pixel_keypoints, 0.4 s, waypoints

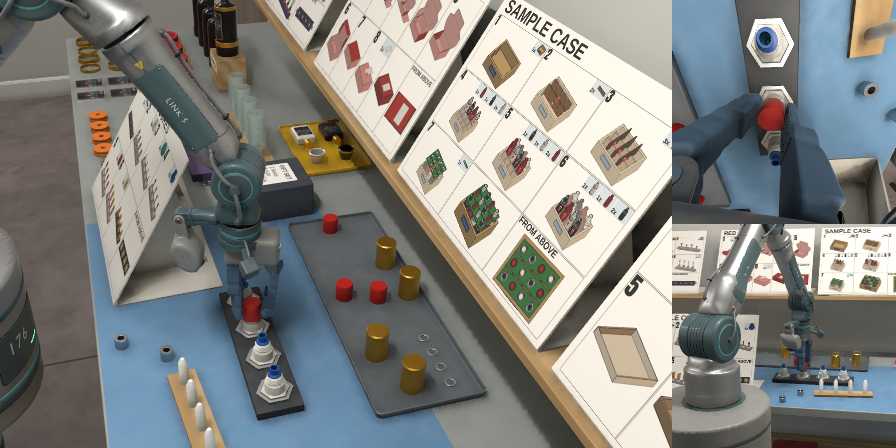R -151 137 1295, -4 84 54, -100 -4 -1, 29. Base. Camera 881, 2 -84 -54

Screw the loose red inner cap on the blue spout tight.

R405533502413625501401621504 B500500500
